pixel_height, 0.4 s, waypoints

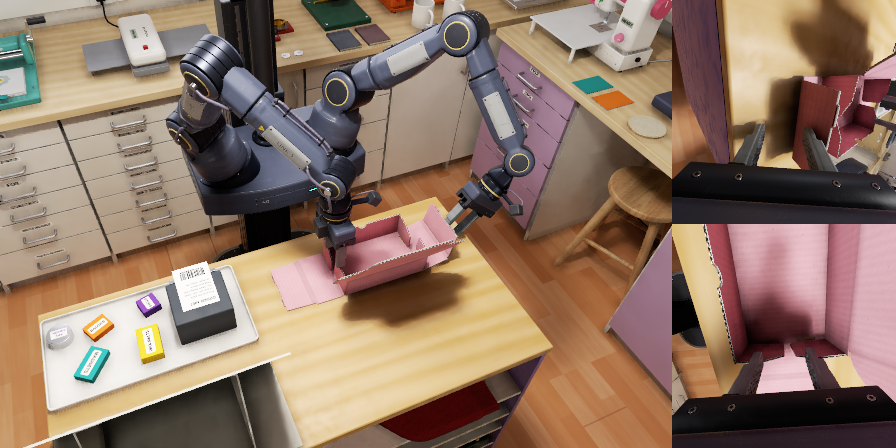R 20 979 837, 1 100 -1, 40 -1 -92, 53. L 307 1012 951, -60 77 -24, -71 -64 -29, 48. Base. Camera 1051, 2 73 69, 100 -2 0

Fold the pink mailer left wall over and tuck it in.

R333255060501500500501 L434227056491500523501 B500500500
